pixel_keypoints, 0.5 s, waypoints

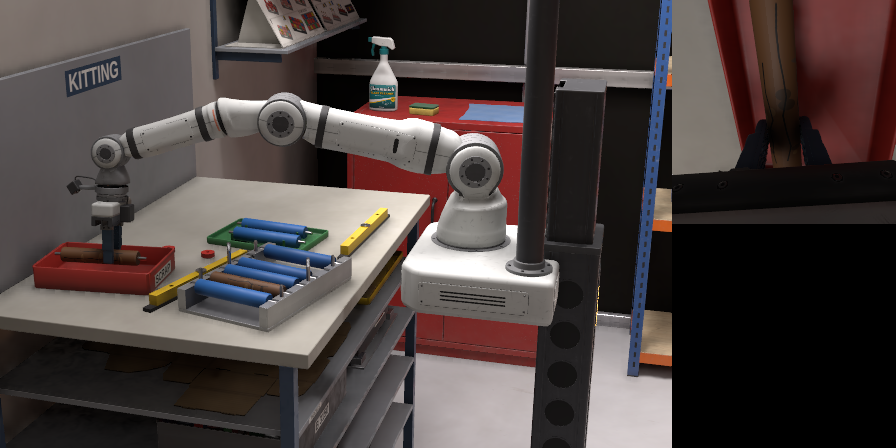R -478 68 2152, -3 98 18, 17 -17 97, 31. Base. Camera 780, 0 -95 -30

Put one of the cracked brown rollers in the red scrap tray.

R278489506275574509282569503 B500500500
